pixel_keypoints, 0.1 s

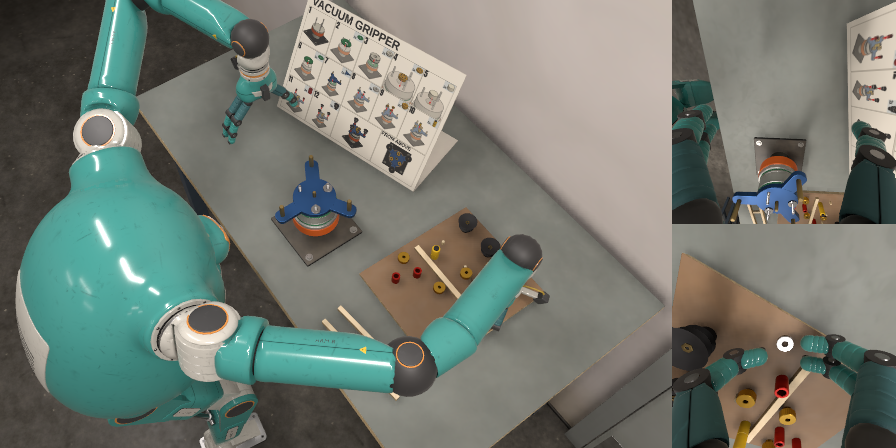R 327 173 1362, 0 51 86, -38 79 -47, 32, tips 0 -25 129, 12 24 131, -12 24 130. L -163 -229 1439, 0 51 86, 82 -49 30, 126, tips 0 84 140, 12 -83 141, -12 -83 141. Base. Camera 1284, 0 -51 -86

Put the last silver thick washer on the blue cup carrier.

R668585501659605502652641500t500500500i500500500m500501500 L420286500t500501500i500501500m500500500 B500500500
